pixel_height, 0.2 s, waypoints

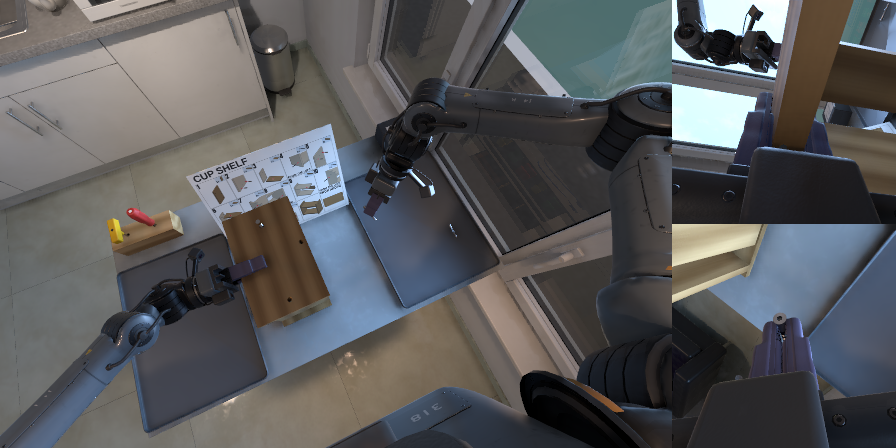R 88 671 273, -28 89 -36, 39 44 80, 6. L -164 627 124, 92 0 40, 0 100 0, 20. Base. Camera 949, 0 94 33, 100 0 0

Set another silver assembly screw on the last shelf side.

R362209309504487511499 L260263322500500500480 B500500500
